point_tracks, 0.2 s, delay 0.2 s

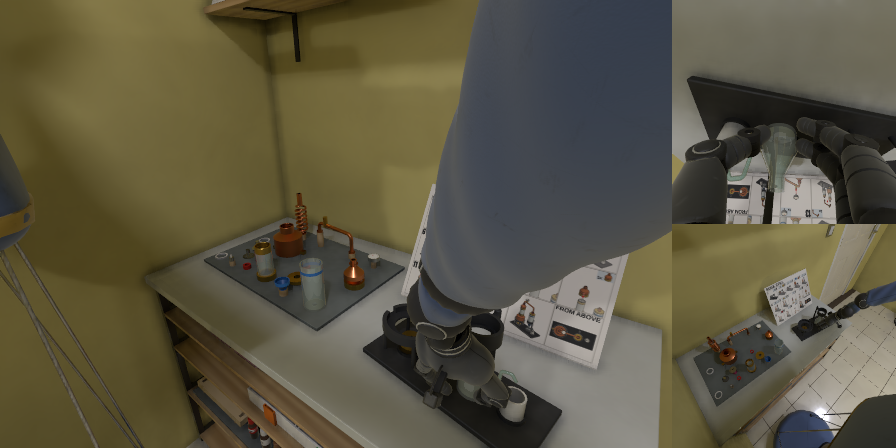R 215 274 594, 35 67 65, -75 -22 62, 33, tips 0 -29 177, 15 26 178, -15 27 178. Base. Camera 535, -5 -92 -38
0: (453.3, 355.0, 0.516)
1: (478.0, 393.4, 0.578)
2: (447.5, 377.7, 0.610)
3: (0.000, -0.029, 0.177)
4: (0.015, 0.026, 0.178)
5: (-0.015, 0.027, 0.178)
base: (0.000, 0.000, 0.000)

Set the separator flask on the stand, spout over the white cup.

0: (449.7, 352.7, 0.520)
1: (475.3, 392.6, 0.579)
2: (448.2, 376.7, 0.612)
3: (0.000, -0.026, 0.176)
5: (-0.015, 0.024, 0.178)
